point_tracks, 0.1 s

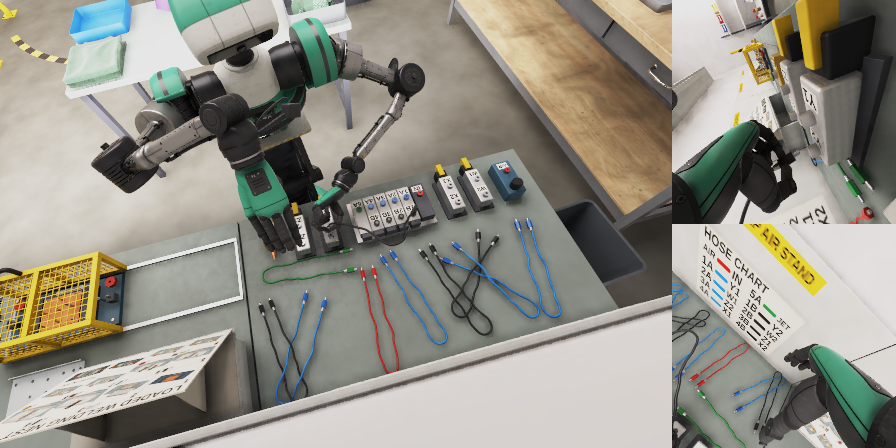R -101 -11 637, 10 45 89, 41 79 -45, 96, tips 15 -12 123, 21 106 124, 4 106 125, -13 107 122, -28 104 102. L -23 26 989, 14 98 -11, 99 -15 -3, 3, tips 19 -33 107, 19 -57 107, 7 -45 63, -10 -43 56, -22 -42 51. Base. Camera 992, -9 -45 -89
0: (267.0, 183.7, 0.530)
1: (274.9, 195.5, 0.663)
2: (294.6, 241.6, 0.611)
3: (0.015, -0.012, 0.123)
4: (0.021, 0.106, 0.124)
5: (0.004, 0.106, 0.125)
6: (-0.013, 0.107, 0.122)
7: (-0.028, 0.104, 0.102)
10: (322.2, 193.4, 1.002)
11: (331.3, 230.8, 0.988)
12: (323.9, 231.9, 0.989)
13: (0.019, -0.033, 0.107)
14: (0.019, -0.057, 0.107)
15: (0.007, -0.045, 0.063)
16: (-0.010, -0.043, 0.056)
17: (-0.022, -0.042, 0.051)
base: (0.000, 0.000, 0.000)

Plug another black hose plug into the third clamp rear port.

10: (322.2, 194.6, 1.009)
11: (331.3, 231.5, 0.990)
12: (324.9, 232.6, 0.991)
13: (0.019, -0.040, 0.103)
14: (0.020, -0.050, 0.104)
16: (-0.010, -0.044, 0.055)
17: (-0.021, -0.042, 0.051)
